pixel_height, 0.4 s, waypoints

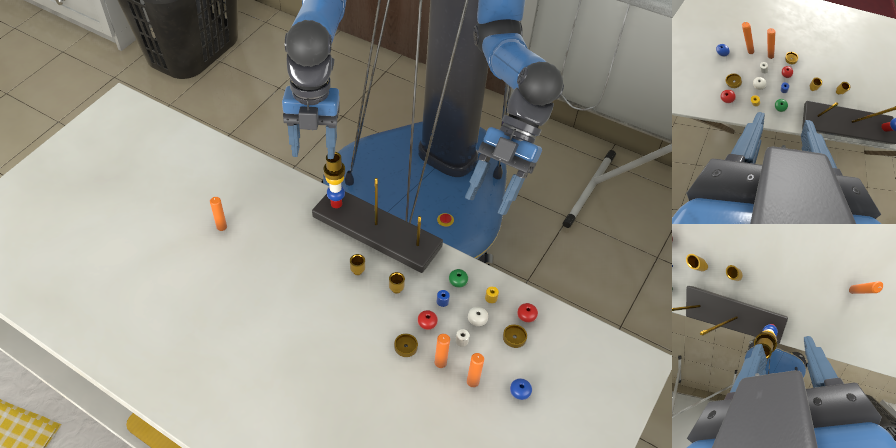R -84 1028 1002, -2 99 -11, -99 -1 11, 56. L 229 1069 899, -40 71 -58, -82 0 57, 54. Camera 1217, -3 78 62, 100 4 0

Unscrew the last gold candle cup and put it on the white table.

R333150182513492498496 L487199149500500500500
